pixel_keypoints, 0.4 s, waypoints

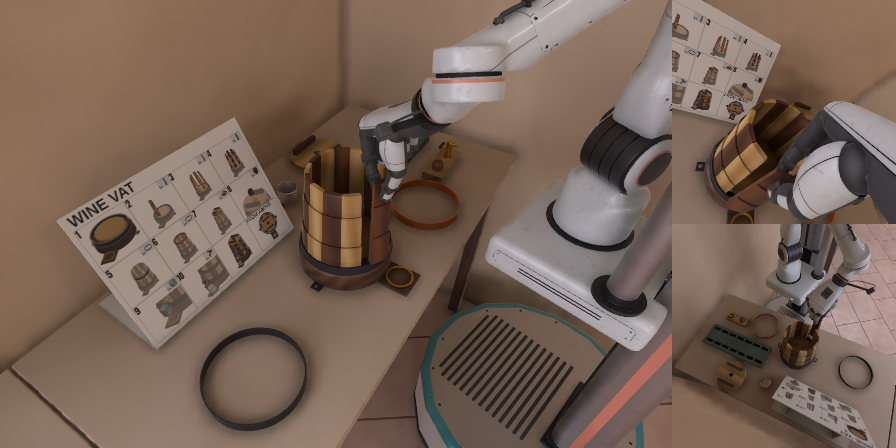R 82 -67 804, 1 73 68, -49 -59 64, 0, tips 22 52 177, 24 79 178, 9 64 89, -14 61 79, -31 59 72. Camera 1533, 0 -73 -68

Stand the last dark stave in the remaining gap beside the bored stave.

R543354508542446506536437506t502515495i502485494m500499500r500500500l501500500
